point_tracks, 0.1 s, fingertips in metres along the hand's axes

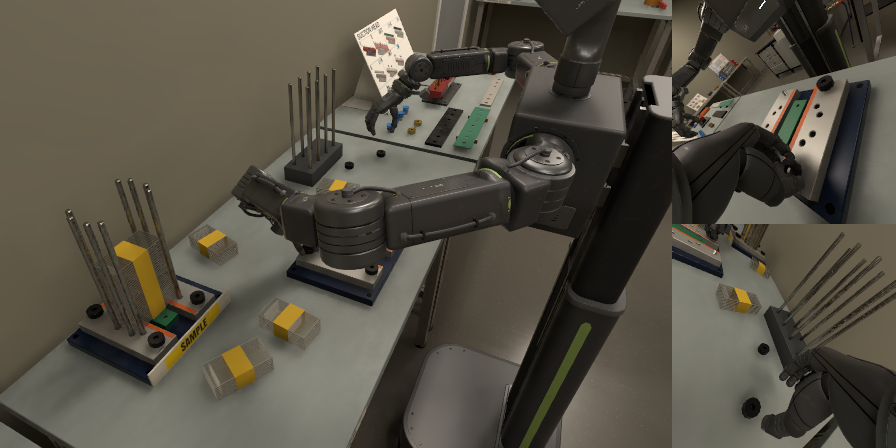R 140 -280 1356, -1 79 61, -97 14 -20, 45, tips 13 11 105, 17 69 105, 3 69 105, -11 69 102, -23 71 91. L -62 50 983, -1 79 61, -85 31 -42, 17, tips 19 -24 104, 22 -56 106, 3 -51 105, -8 -36 47, -18 -35 42. Base. Camera 691, 1 -79 -61
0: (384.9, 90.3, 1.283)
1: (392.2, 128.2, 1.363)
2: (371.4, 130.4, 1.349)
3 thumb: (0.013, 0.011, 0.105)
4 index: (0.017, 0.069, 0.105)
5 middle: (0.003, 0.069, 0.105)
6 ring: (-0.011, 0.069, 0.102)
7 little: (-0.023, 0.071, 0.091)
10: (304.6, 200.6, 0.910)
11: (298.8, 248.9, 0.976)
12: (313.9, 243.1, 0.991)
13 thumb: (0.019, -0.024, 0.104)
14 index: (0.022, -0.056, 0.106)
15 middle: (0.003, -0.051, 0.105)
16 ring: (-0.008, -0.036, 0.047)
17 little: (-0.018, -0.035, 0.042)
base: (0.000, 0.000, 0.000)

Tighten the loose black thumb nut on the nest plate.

0: (384.9, 90.3, 1.283)
1: (392.2, 128.2, 1.363)
2: (371.5, 130.4, 1.349)
3 thumb: (0.013, 0.010, 0.105)
5 middle: (0.003, 0.068, 0.105)
6 ring: (-0.011, 0.070, 0.102)
10: (304.7, 200.4, 0.910)
11: (298.9, 248.7, 0.976)
12: (314.0, 243.0, 0.991)
13 thumb: (0.018, -0.023, 0.104)
14 index: (0.023, -0.056, 0.106)
15 middle: (0.003, -0.052, 0.104)
16 ring: (-0.009, -0.036, 0.047)
